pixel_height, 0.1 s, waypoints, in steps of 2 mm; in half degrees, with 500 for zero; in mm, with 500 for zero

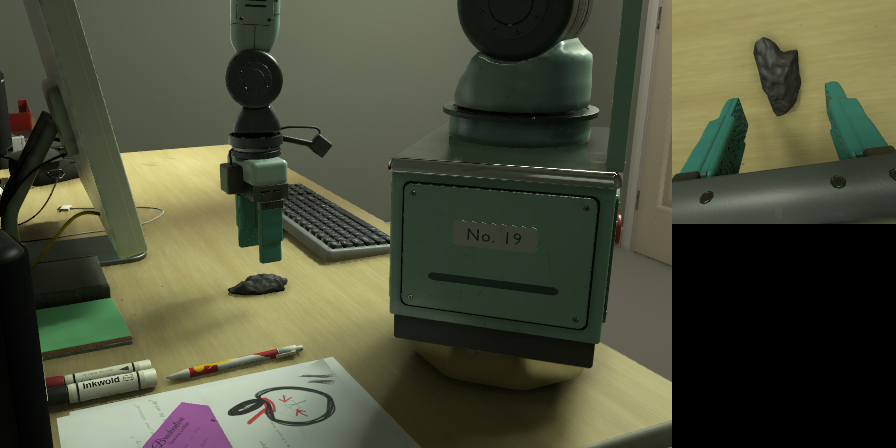R -104 314 949, 0 100 0, 47 0 -89, 66. Camera 1121, 0 29 96, 100 0 0

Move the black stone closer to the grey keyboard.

R260250398500500500500
